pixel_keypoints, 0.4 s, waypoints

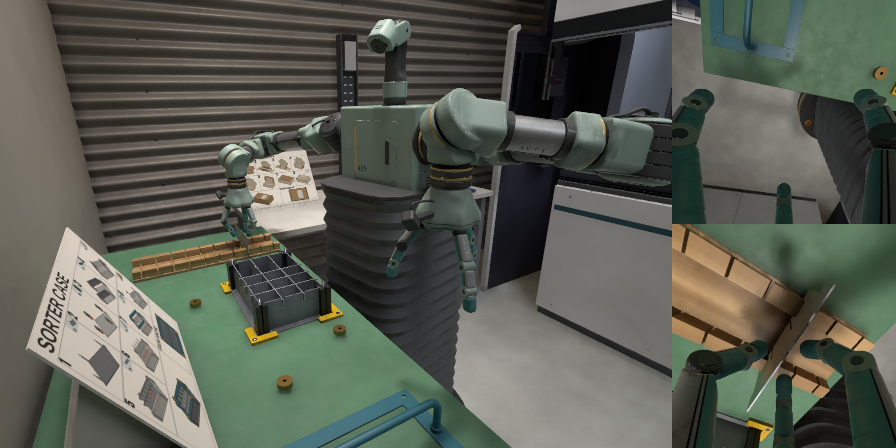R -310 24 1212, 3 95 31, 88 -17 45, 38, tips 0 -27 147, 23 13 147, -23 13 146. L 172 85 587, 3 95 32, -94 -8 33, 142, tips 0 82 147, 71 -41 147, -71 -41 147. Base. Camera 472, -3 -95 -32

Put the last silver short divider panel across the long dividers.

R402457500399512502413507498t500505500i495497500m504498500 L610470500 B500500500
